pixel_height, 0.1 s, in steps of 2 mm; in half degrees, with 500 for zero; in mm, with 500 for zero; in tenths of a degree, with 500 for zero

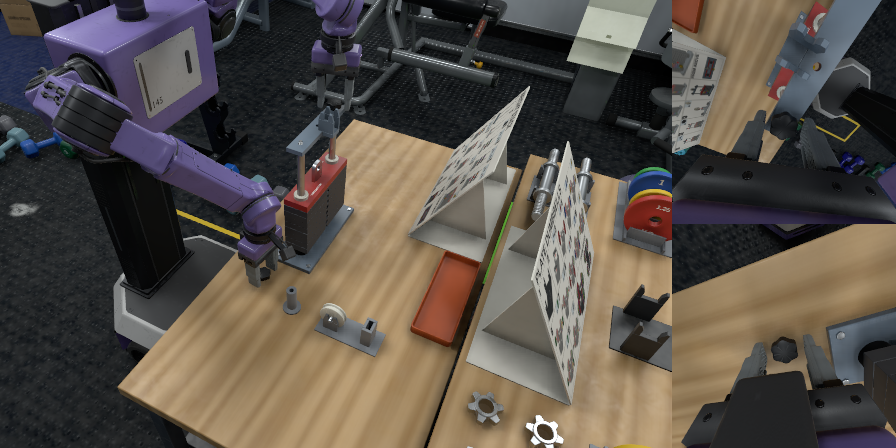R -126 873 743, 0 100 0, 55 0 84, 50. L 22 552 957, 0 100 0, -99 0 14, 46. Base. Camera 1631, 3 69 72, 100 -5 0

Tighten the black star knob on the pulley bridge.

R262271379 L334100539500500500500 B500500500
